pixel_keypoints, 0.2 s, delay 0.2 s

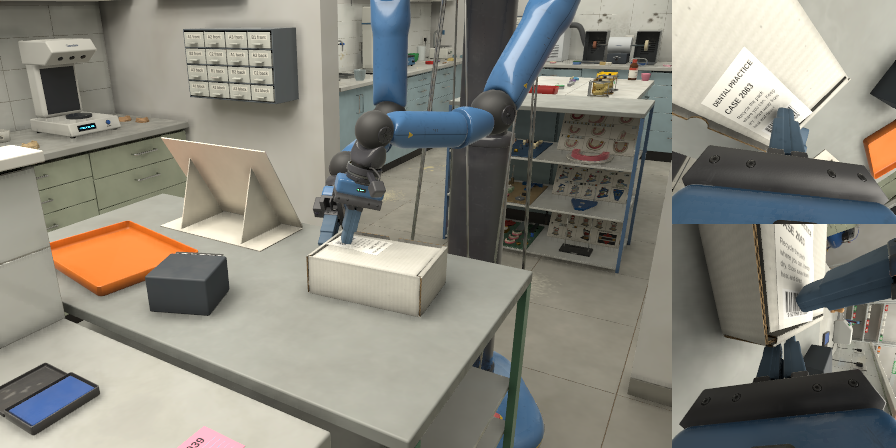R -21 41 1218, -19 79 -59, -14 -61 -78, 8. L 23 25 1170, -23 92 31, -97 -19 -16, 0. Base. Camera 526, -2 -94 -35

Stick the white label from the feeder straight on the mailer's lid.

R500451500489522506486508501 L523437501504518502514520502 B500500500
